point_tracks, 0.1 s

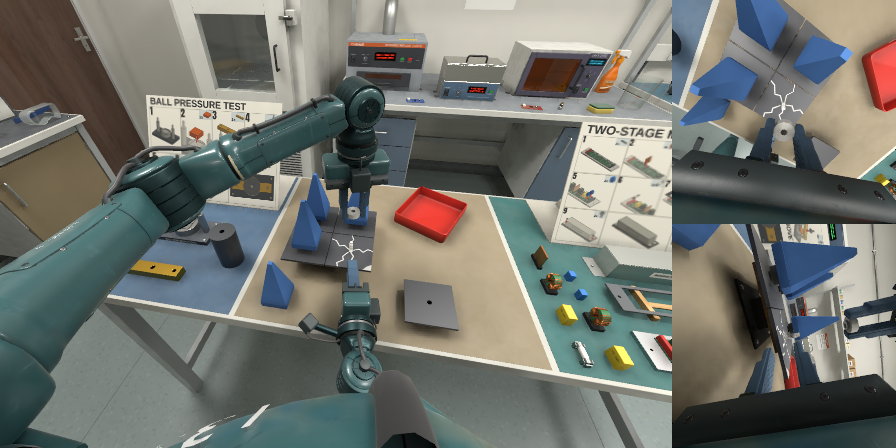R 34 100 569, 0 -63 78, 1 -78 -63, 28. L 34 -26 539, 0 74 68, 99 -11 12, 26. Base. Camera 516, 0 -74 -67
0: (354.4, 322.4, 0.476)
1: (350.5, 277.8, 0.584)
2: (351.5, 262.8, 0.554)
10: (355.0, 156.0, 0.458)
11: (363.4, 208.9, 0.542)
12: (340.8, 211.4, 0.536)
base: (0.000, 0.000, 0.000)

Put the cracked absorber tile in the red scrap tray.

0: (354.2, 319.7, 0.479)
1: (350.3, 276.3, 0.588)
2: (351.4, 261.1, 0.559)
10: (355.0, 156.0, 0.458)
11: (362.3, 209.0, 0.542)
12: (342.0, 211.3, 0.537)
